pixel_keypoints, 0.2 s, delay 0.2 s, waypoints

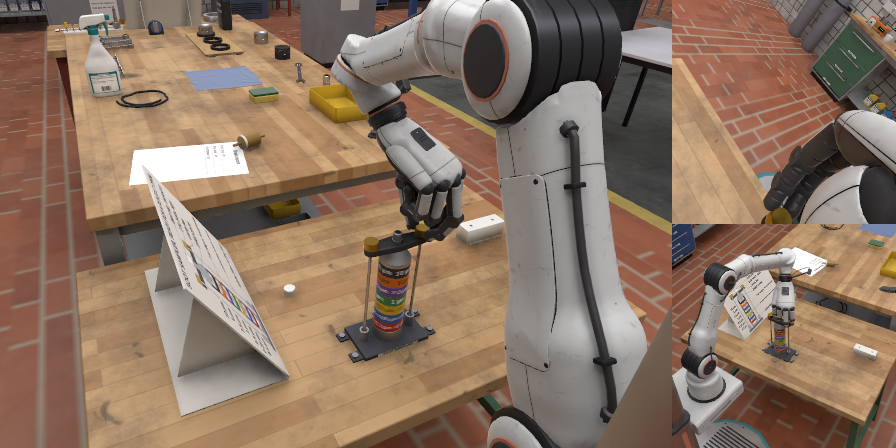R 155 0 877, -3 83 55, 80 35 -49, 16, tips 21 47 176, 33 81 177, 9 87 178, -14 57 91, -30 56 83. Base. Camera 725, 3 -84 -55

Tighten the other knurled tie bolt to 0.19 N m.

R595408499582495496591503501t503521493i499491497m499488495r500500494l501501495 B500500500
